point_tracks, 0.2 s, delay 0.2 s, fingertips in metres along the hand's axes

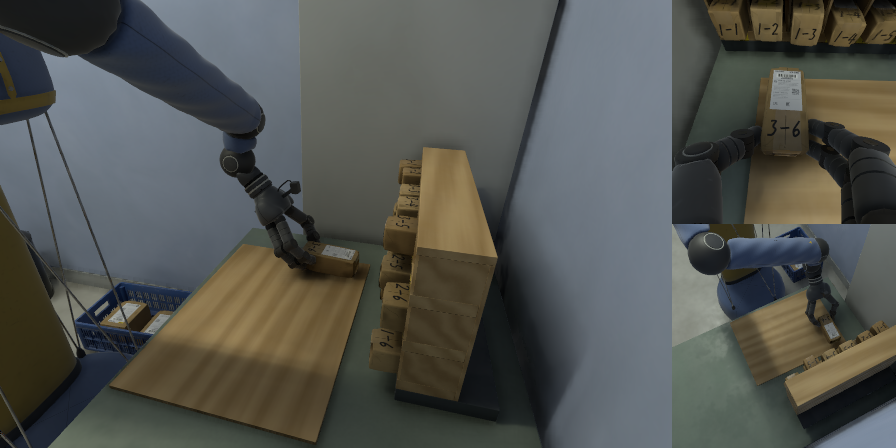R -61 64 850, 60 78 19, -30 44 -85, 51, tips 0 -37 176, 15 37 178, -15 37 178. Base. Camera 503, 2 -88 -47
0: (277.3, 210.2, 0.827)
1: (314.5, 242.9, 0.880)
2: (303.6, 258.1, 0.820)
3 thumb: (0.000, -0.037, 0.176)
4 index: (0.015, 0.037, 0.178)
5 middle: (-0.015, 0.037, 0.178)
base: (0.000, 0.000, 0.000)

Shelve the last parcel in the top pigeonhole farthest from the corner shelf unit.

0: (275.1, 196.4, 0.787)
1: (313.1, 232.8, 0.834)
2: (304.1, 244.8, 0.786)
3 thumb: (0.000, -0.019, 0.171)
4 index: (0.015, 0.022, 0.175)
5 middle: (-0.015, 0.022, 0.175)
